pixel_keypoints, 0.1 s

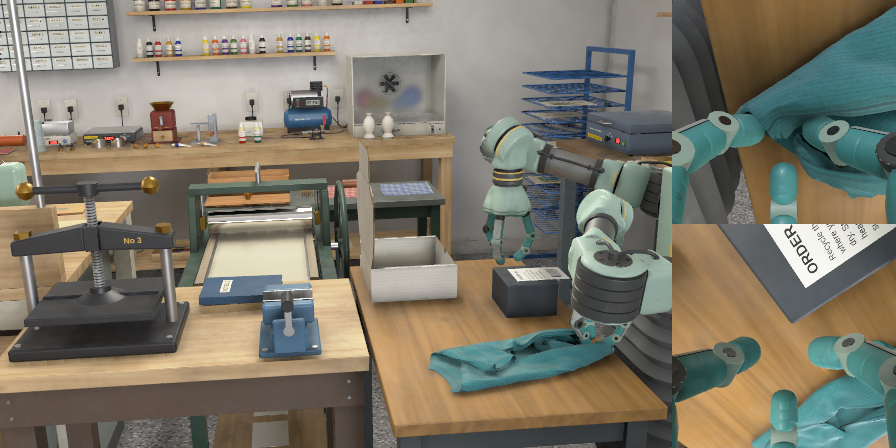R 350 63 1513, 3 96 27, 48 22 -85, 34, tips 0 -25 147, 22 13 146, -22 13 147. L 485 212 1370, 3 96 27, -88 15 -45, 28, tips 0 22 147, 19 -11 146, -19 -11 146. Base. Camera 622, -3 -96 -27

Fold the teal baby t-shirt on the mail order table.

R669460500659540498675548502t500500500i500500500m500500500 L761574499746669498766660500t500501500i501500500m499499501
